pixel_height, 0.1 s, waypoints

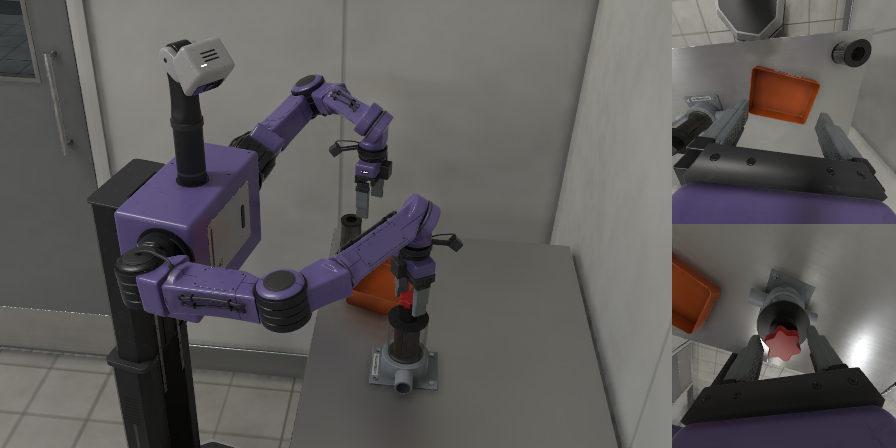R 175 1039 1298, 0 100 0, 43 0 -90, 62. L 98 986 1604, 0 100 0, 37 0 93, 94. Base. Camera 1238, 1 55 84, 100 -2 0

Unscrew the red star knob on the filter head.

R409299199499505499500 L369201252 B500500500
